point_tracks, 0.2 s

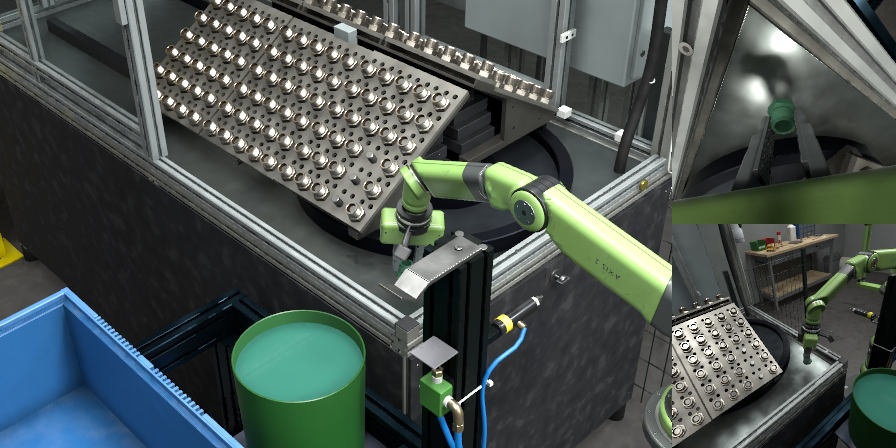R 130 83 1838, -5 69 72, -100 -6 -2, 26. Camera 1351, -4 -81 -58
0: (411.1, 223.4, 1.751)
1: (416.5, 268.1, 1.838)
2: (392.2, 266.7, 1.837)

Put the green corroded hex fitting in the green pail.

0: (408.1, 216.7, 1.724)
1: (406.6, 267.1, 1.803)
2: (387.7, 263.7, 1.803)
